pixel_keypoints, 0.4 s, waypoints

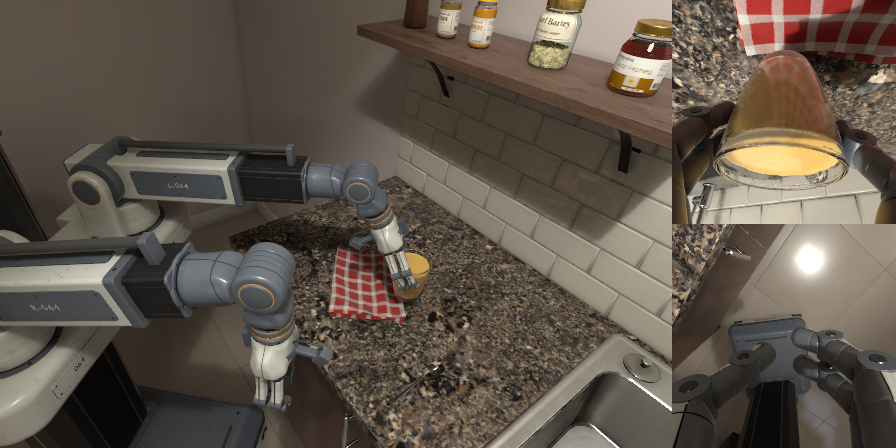R -84 257 644, 1 79 61, -26 59 -76, 11, tips 0 -15 145, 12 14 147, -12 14 146. L 157 100 901, 45 73 51, 8 -61 79, 68, tips 0 43 145, 12 -42 147, -12 -44 147. Camera 744, 2 -79 -61

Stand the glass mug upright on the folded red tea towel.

R438673500449728503441758497t500500500i500500500m500500500 L520484545542527535541559550t500462489i500532493m500530494
